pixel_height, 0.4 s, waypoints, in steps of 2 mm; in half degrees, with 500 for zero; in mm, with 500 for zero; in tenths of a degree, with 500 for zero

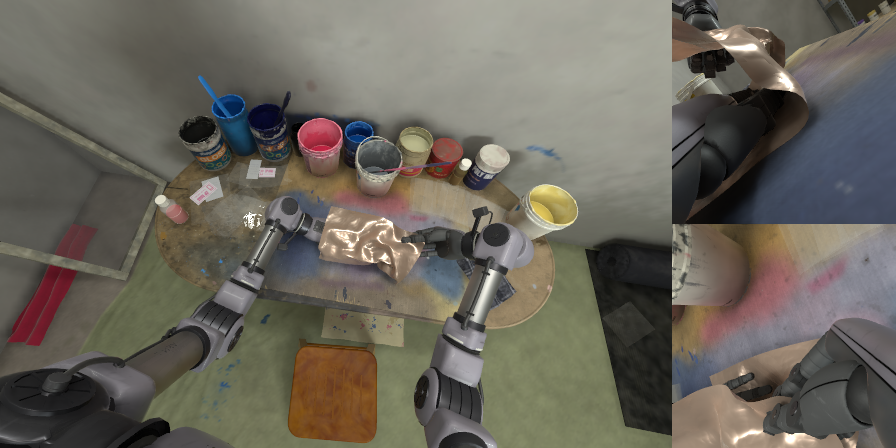R 180 639 256, -98 21 -3, 16 81 57, 0, tips 16 40 126, 21 52 126, 5 54 127, -11 47 122, -28 48 109. L 10 794 279, 39 91 -11, -88 41 26, 30, tips 55 -104 75, 30 -143 97, 5 -154 102, -20 -145 97, -45 -123 84. Base. Camera 1248, 0 91 42, 100 0 0

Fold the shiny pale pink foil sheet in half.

R407230294469500508500t501524491i499488495m500490495r500500500l500501500 L337252224501500504485t501500499i499505505m500507508r500501501l500499499 B500500500
